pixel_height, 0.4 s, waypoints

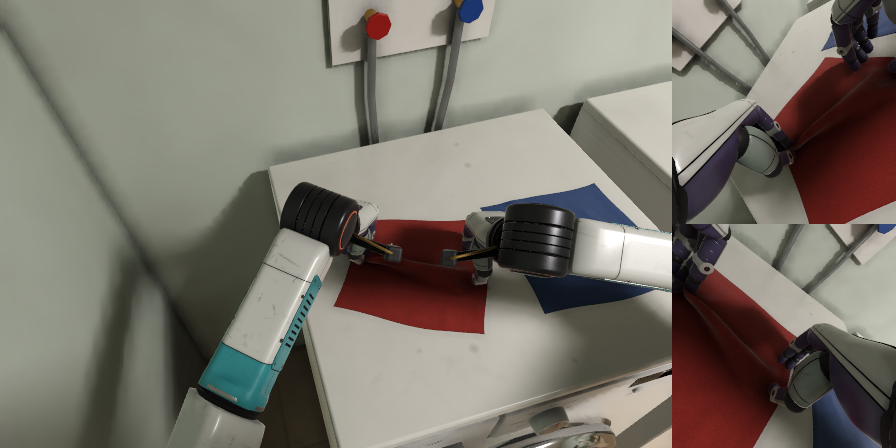R 184 593 420, -1 100 0, 3 0 100, 32, tips 14 23 121, 21 71 123, 4 70 122, -12 71 120, -28 73 107. L 11 589 444, 0 100 0, -32 0 -95, 0, tips 15 -39 122, 21 -52 120, 4 -50 123, -12 -48 120, -28 -50 106. Camera 608, -4 76 65, 100 5 0

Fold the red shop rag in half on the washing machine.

R472266008499500499482t502514497i500493499m500498500r500495500l500495500 L360252018500500500501t503479490i499510496m501506497r500500500l500500500
